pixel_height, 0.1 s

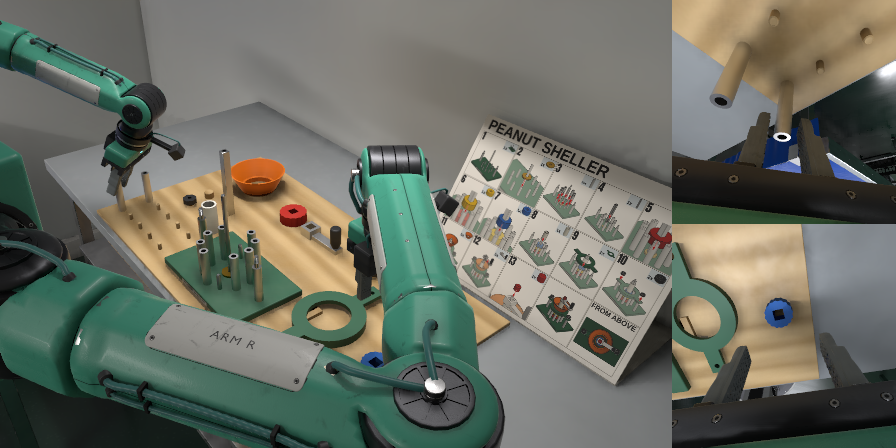R 72 574 678, 0 100 0, 62 0 -78, 70. L -452 651 1151, -42 90 12, -27 0 -96, 28. Camera 723, 1 54 84, 100 -1 0

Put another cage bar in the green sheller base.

R382304150 L117183072500500500496
